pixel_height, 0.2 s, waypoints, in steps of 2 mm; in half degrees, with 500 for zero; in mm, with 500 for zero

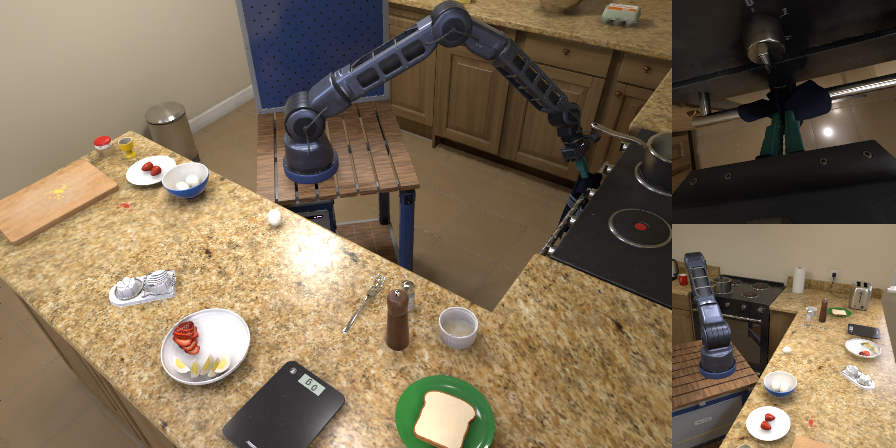R 769 1152 1474, 39 86 -32, -63 0 -78, 5. Camera 1965, -5 67 74, 100 8 0

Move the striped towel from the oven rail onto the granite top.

R578159428502500502501
